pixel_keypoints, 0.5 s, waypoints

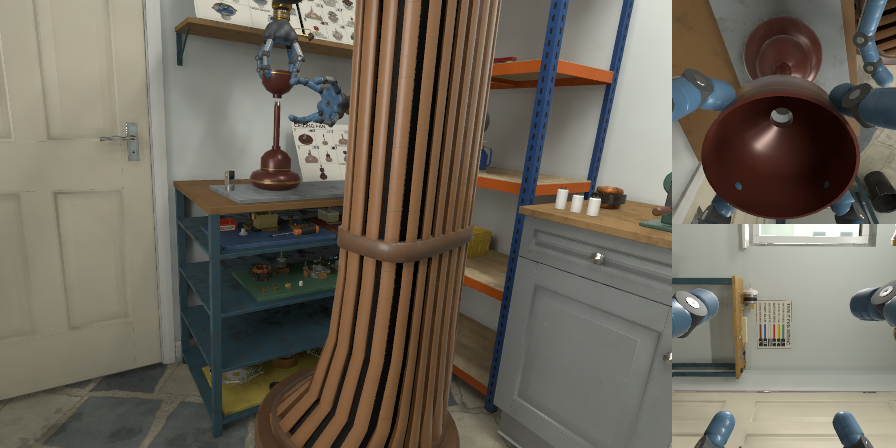R -100 -404 1338, -69 14 -71, -47 -83 29, 140, tips 0 -80 179, 80 0 179, 0 80 179, -80 0 179. L -205 -535 1473, -8 97 23, 90 17 -39, 108, tips 0 61 179, 64 0 179, 0 -67 179, -64 0 179. Base. Camera 1123, 6 -97 -24

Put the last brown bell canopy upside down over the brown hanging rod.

R494319500481344499457286501t500500500i500500500m500500500r500500500 L447226503457280504431277500t500492498i487498498m501513499r513500498 B500500500
